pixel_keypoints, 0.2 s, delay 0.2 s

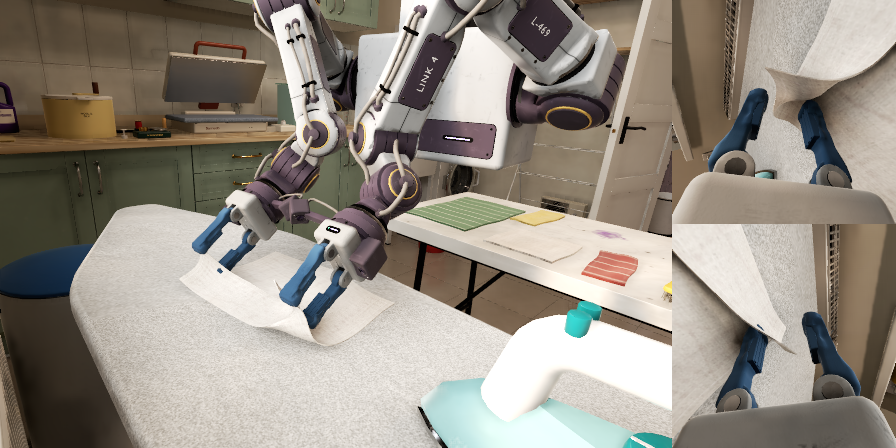R -165 42 543, -57 70 -42, -33 -67 -66, 33. L -35 85 429, -58 70 -42, 34 67 66, 29. Base. Camera 1135, 4 -95 -31

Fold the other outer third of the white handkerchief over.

R435456500389564504365524495 L528500500476639507455594491 B500500500
